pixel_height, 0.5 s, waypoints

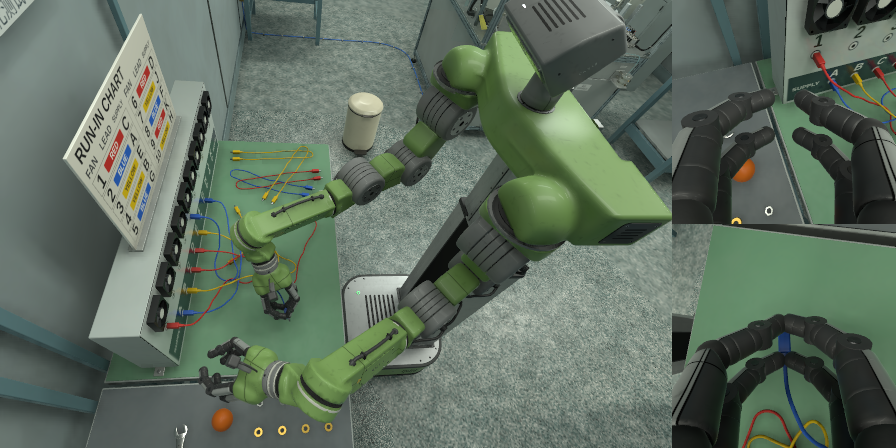R -37 860 305, 31 87 -38, -93 19 -32, 0, tips 18 -4 145, 18 5 145, -18 7 145, -18 -7 145. L -157 724 137, -80 56 23, 27 0 96, 15, tips 18 16 146, 18 -16 147, -18 -16 147, -18 16 146. Base. Camera 941, 9 82 56, 99 -11 0

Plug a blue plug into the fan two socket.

R256305106522576524500t500530478i500458465m500458466r500541467 L215365217500500500501t500500501i500500500m500500500r500500500 B500500500
